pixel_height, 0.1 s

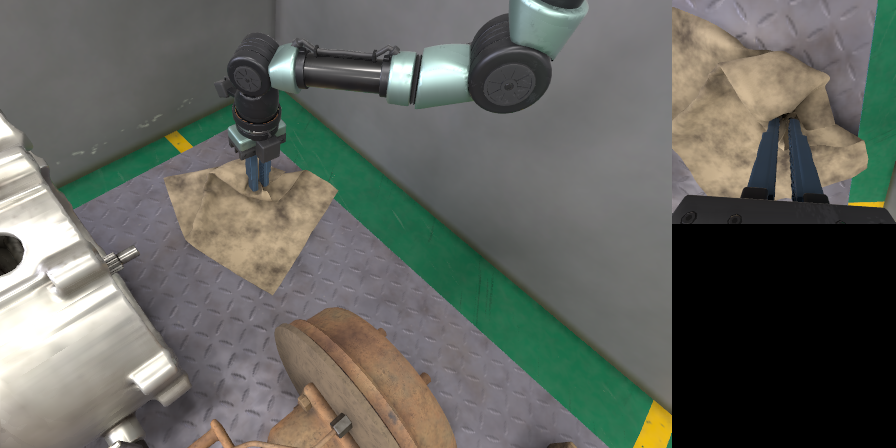R -55 571 441, 0 100 0, 80 0 60, 10. Camera 600, 13 84 53, 99 -15 0

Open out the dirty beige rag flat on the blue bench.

R258178037500500500508
